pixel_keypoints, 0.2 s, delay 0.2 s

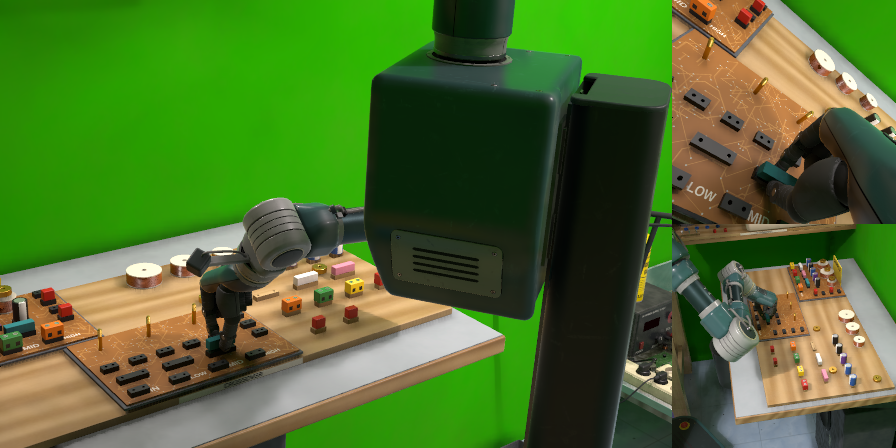R -160 160 1404, -7 93 37, -58 -34 74, 0, tips 16 36 124, 17 58 125, 7 45 62, -10 43 56, -22 42 51. Base. Camera 705, 4 -93 -36

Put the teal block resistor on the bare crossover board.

R387563503389684503382675502t501515494i502484494m500500500r500500500l500500500 B500500500
